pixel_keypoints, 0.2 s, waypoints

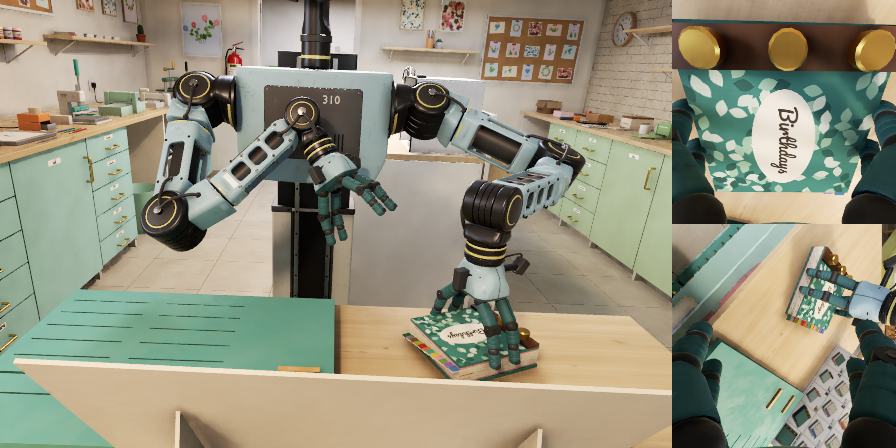R 43 -3 841, 47 88 -10, 64 -42 -64, 112, tips 19 -66 131, 19 66 131, -19 66 131, -19 -66 131. L 221 180 746, -4 94 33, 39 31 -86, 112, tips 19 75 125, 19 -76 125, -19 -76 125, -19 75 125. Base. Camera 441, 4 -94 -33

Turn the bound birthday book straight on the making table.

R492412500t500500500i500500500m500500500r500500500 L644565501666697507605637496t500487506i500519507m500518507r500485506 B500500500
